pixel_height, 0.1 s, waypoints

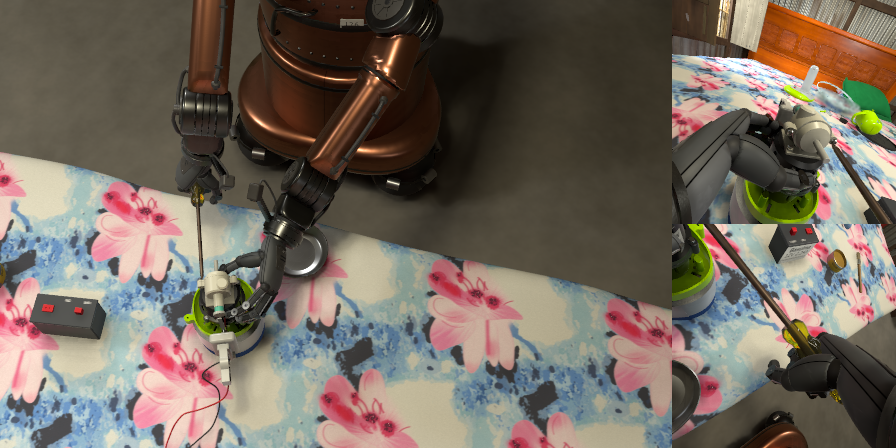R -193 1151 639, 43 90 6, -89 43 -11, 0, tips 26 44 97, 17 33 55, 5 33 55, -8 28 50. L -163 1135 452, -87 34 -36, -38 0 93, 56, tips 14 -4 105, 18 -73 106, 3 -73 105, -11 -76 102. Camera 1273, 1 89 45, 100 -1 0

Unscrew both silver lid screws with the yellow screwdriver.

R216187124502500500500t500501500i500502494m500502494r500504498 L225293137499500499486t498468495i500522497m501512498r501506501
